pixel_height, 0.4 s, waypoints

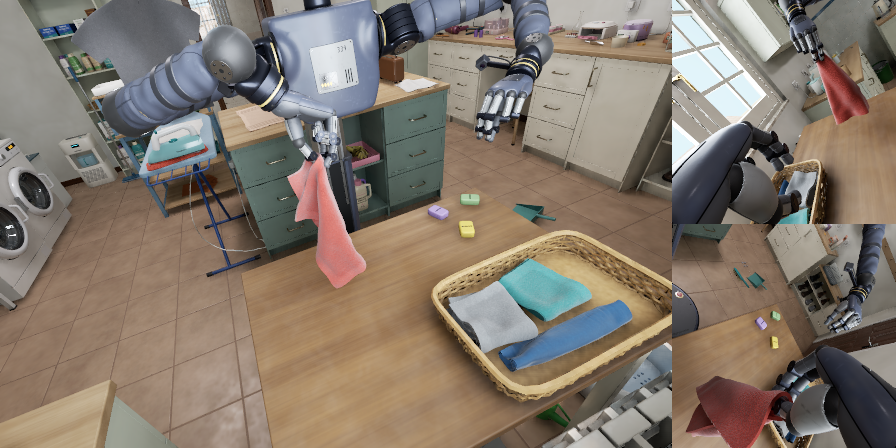R -69 251 535, 12 96 -24, 76 7 65, 0, tips 18 45 122, 24 58 125, 5 53 123, -10 43 56, -22 42 51. L 289 305 669, -31 88 -36, 59 47 66, 30, tips 15 -25 124, 24 -69 125, 7 -69 125, -10 -40 66, -21 -39 59. Base. Camera 584, -9 59 80, 99 15 0

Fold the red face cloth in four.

R319161334500500500500t500517492i498487495m500494496r500499500l500500500 L487134278499501500501t500500500i500500500m500501500r500500499l500500500 B500500500
